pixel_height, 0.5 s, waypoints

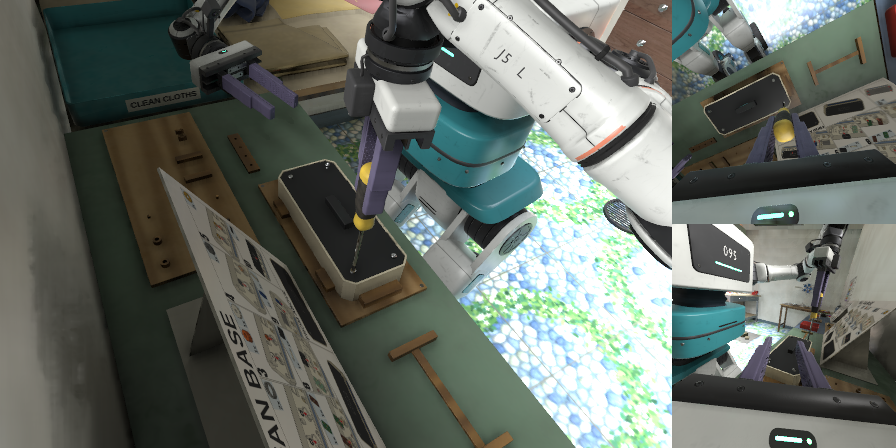R -59 439 669, 74 7 -67, -67 0 -74, 44. L 75 372 390, -1 100 0, 20 0 -98, 29. Base. Camera 583, 7 74 67, 100 -9 0

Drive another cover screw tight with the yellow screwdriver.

R279104144500500500499 L368191213500510499472
